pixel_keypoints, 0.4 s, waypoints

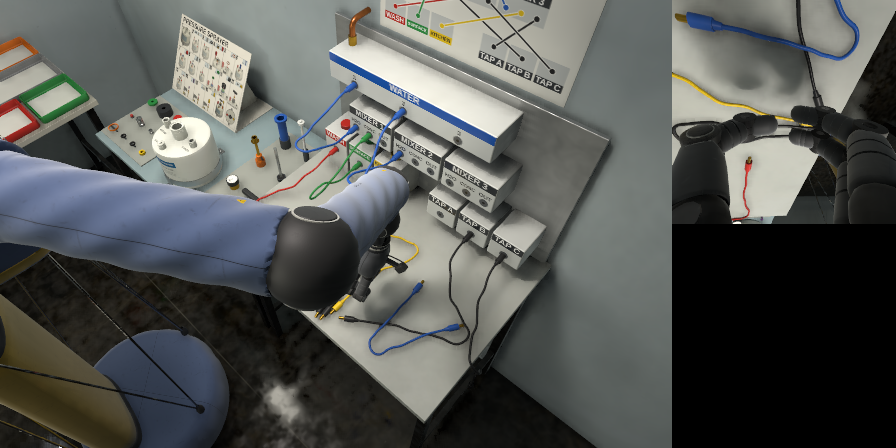R 73 156 1233, -9 63 77, -56 61 -56, 14, tips 0 -19 159, 15 17 160, -15 17 160. Base. Camera 1961, -6 -60 -80

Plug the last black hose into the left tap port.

R518545506513583502512602494t500500500i500501500m500501500 B500500500
